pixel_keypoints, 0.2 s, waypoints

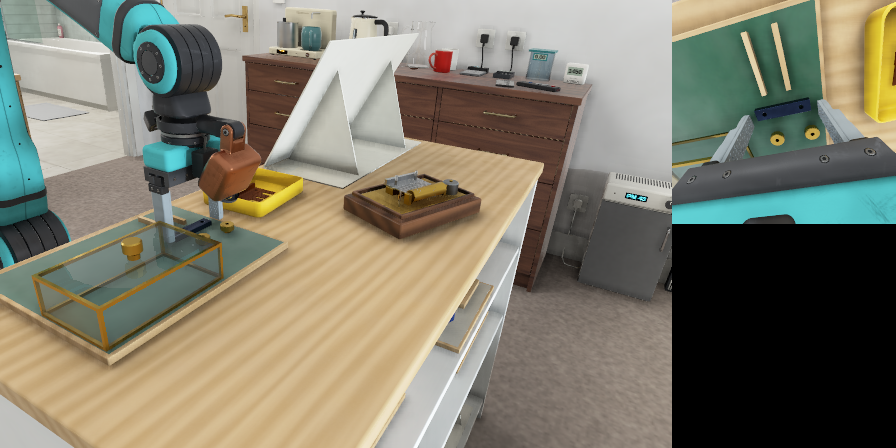R -208 -4 703, -5 91 42, 50 -34 79, 86. Camera 334, 5 -90 -42

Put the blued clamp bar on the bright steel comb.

R350380505
